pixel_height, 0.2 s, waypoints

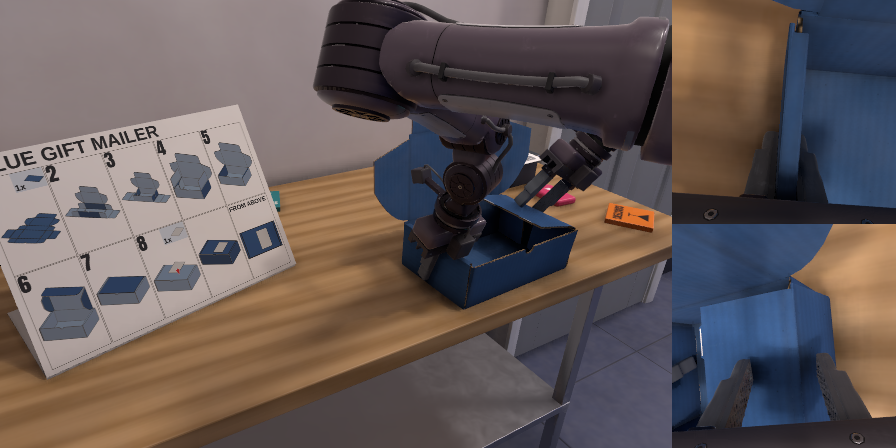R 363 404 868, -58 81 6, 75 50 44, 50. L 162 473 747, -17 94 29, 86 0 51, 9. Base. Camera 498, 0 46 89, 100 -1 0

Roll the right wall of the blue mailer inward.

R525217068514500474503 L428270022502500501491 B500500500
